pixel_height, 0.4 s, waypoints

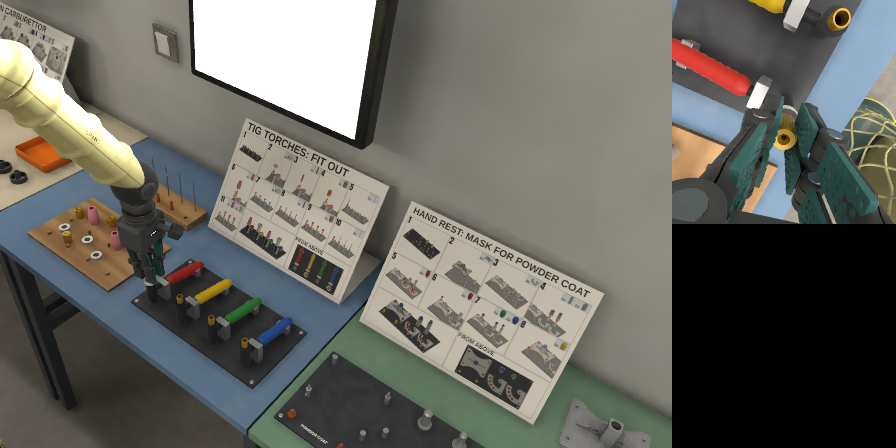R -309 912 882, 1 100 0, -43 1 -90, 14. Base. Camera 1026, 6 64 76, 100 -10 0

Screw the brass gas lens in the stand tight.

R148269114500500500515 B500500500
